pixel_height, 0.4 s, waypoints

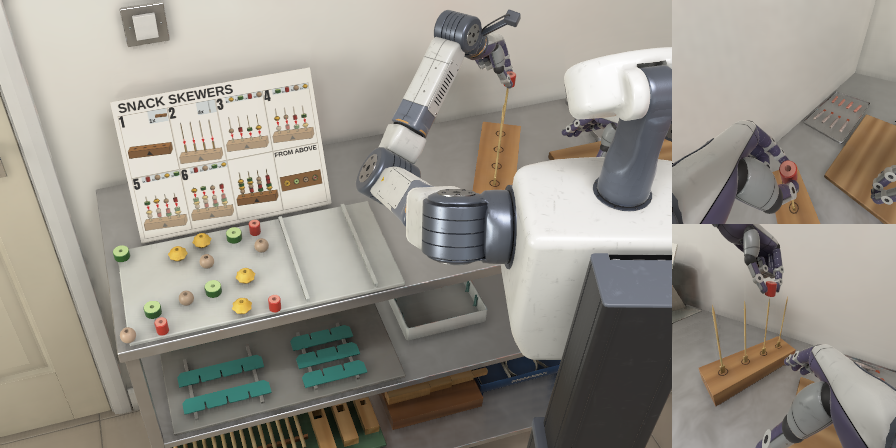R 497 1108 1365, -48 88 -2, -30 -14 94, 96, tips 15 -12 123, 21 106 124, 4 106 125, -13 107 122, -28 104 102. L 354 1016 1501, 49 86 -10, -21 0 -98, 11, tips 15 -28 124, 15 -63 125, 7 -44 64, -10 -42 58, -22 -41 52. Base. Camera 1261, -1 69 72, 100 1 0

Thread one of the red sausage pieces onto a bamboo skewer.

R580149153 L507080234500500500489t501492498i501508498m500500500r500500500l500500500 B500500500
